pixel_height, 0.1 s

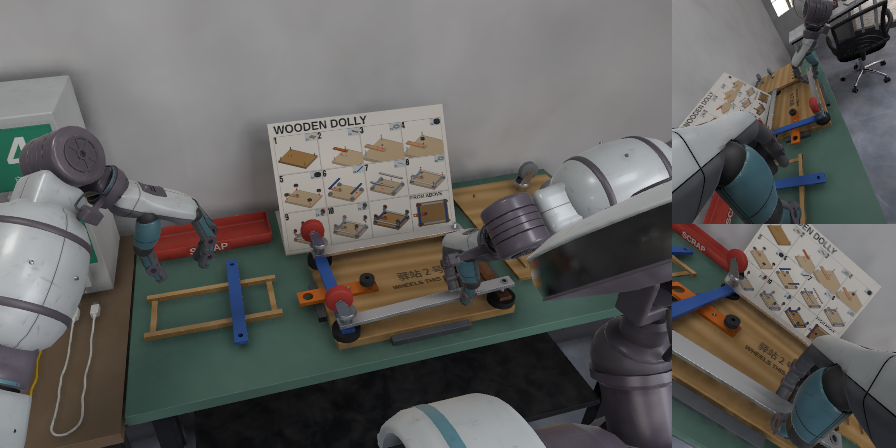R 222 699 781, 6 100 1, -25 0 97, 19, tips 22 38 153, 29 77 154, 6 78 154. L -272 560 701, 0 100 0, -83 0 -56, 50, tips 21 -23 153, 30 -93 155, 6 -93 154. Base. Camera 771, -1 57 82, 100 3 0

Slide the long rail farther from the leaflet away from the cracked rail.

R460287074500500499485t503525491i500482493m501490496 L180263211500500500501t500500500i500500500 B500500500
